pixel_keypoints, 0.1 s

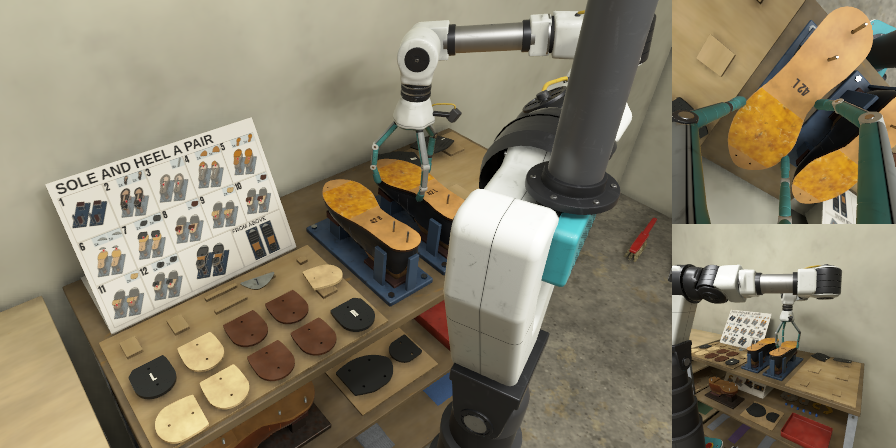R 160 -93 1232, 1 80 60, -69 44 -57, 117, tips 0 -70 199, 51 29 200, -56 35 200. Base. Camera 823, 0 -78 -62

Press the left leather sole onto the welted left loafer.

R575367503587423499553456506t499517501i502495500m510483500 B500500500
